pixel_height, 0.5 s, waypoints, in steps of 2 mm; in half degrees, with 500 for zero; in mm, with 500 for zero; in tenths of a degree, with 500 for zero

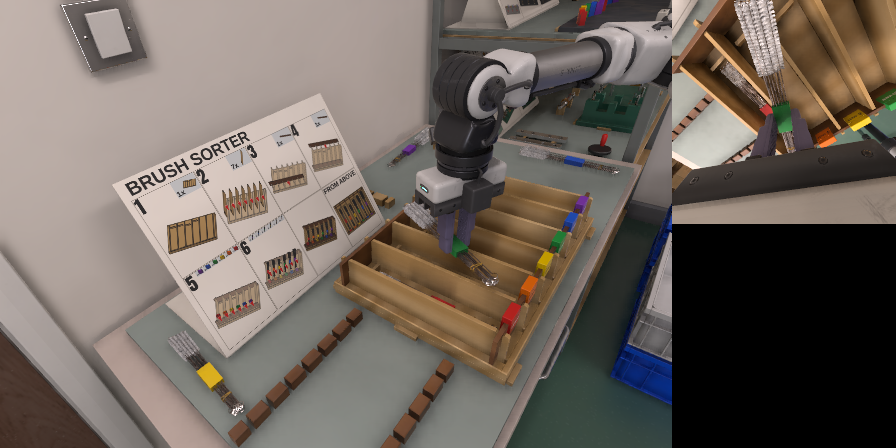R 138 368 452, 0 100 0, 92 0 38, 21. Base. Camera 1308, -6 58 81, 99 10 0

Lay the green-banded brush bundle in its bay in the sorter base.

R497204463500447499479 B500500500
